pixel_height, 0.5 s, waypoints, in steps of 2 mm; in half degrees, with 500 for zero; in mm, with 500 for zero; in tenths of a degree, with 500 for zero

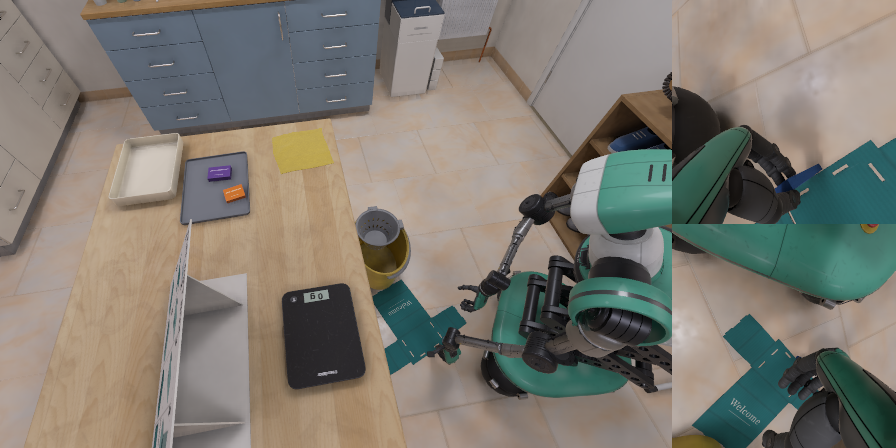R 516 1334 511, -55 72 43, 38 67 -64, 50, tips 15 14 124, 21 79 126, 4 79 126, -12 80 122, -27 82 110. L 435 1545 330, -16 89 43, -49 -45 75, 11, tips 15 -31 125, 22 -57 126, 4 -56 126, -12 -50 122, -27 -52 109. Base. Camera 1657, -2 83 55, 100 2 0

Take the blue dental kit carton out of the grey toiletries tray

R462294161499500499500t500500500i500500500r500500500l500499500 L438348056501500501489t500489497i500504498m500503499l500500500 B500500500
